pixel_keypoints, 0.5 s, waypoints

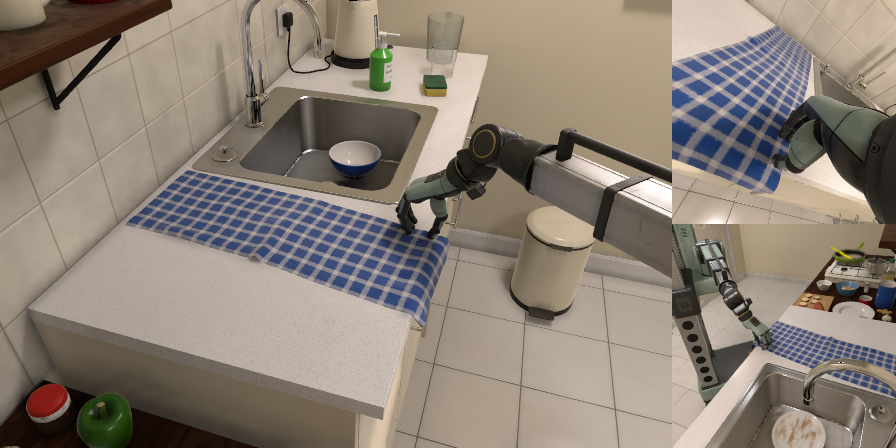R 165 12 1053, 0 80 60, -90 -26 35, 27, tips 15 26 124, 21 68 125, 4 69 125, -12 69 121. Camera 1564, 0 -80 -60

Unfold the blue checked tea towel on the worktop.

R588415533594496531569487530t500497501i500500501m500500501r500500500
